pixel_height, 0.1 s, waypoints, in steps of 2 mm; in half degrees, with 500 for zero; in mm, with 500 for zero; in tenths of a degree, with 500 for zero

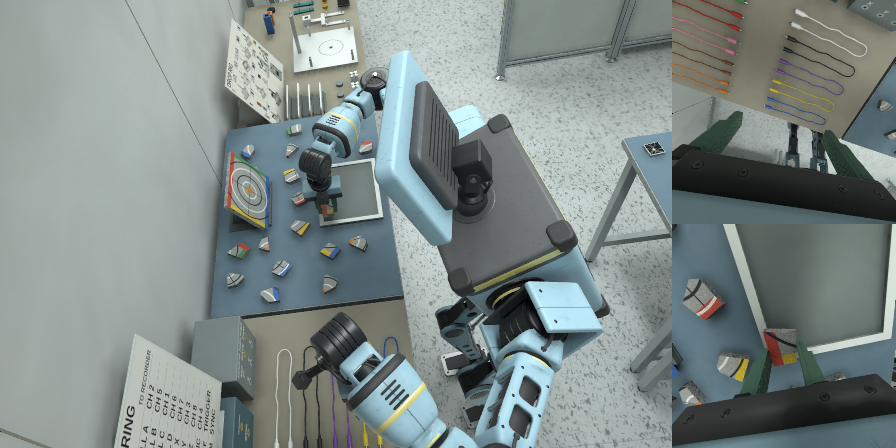R -214 1243 959, 0 100 1, 100 0 6, 36. L -112 985 330, 1 100 0, -19 0 98, 110. Base. Camera 2158, -12 80 58, 99 15 0

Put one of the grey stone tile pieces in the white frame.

R327209454499499500465 L354382586500500501500 B500500500
